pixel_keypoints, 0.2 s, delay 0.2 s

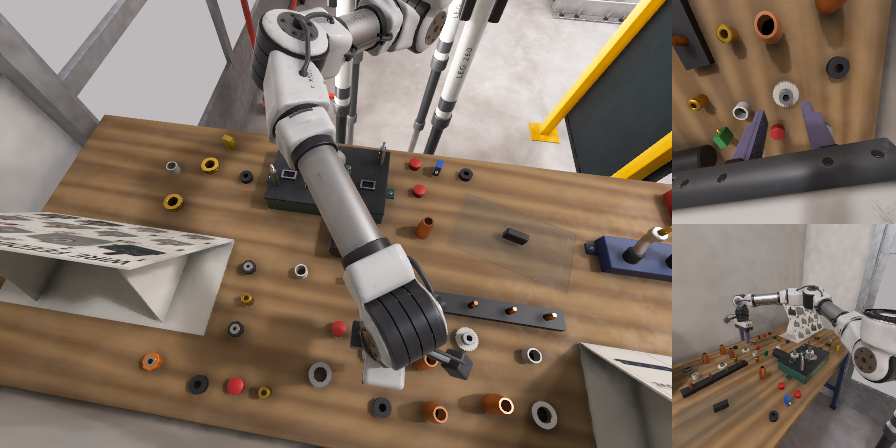R 66 194 498, 1 45 89, -15 88 -44, 42. Base. Camera 609, 0 -44 -90

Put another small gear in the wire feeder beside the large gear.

R549668515541652511537714511 B500500500
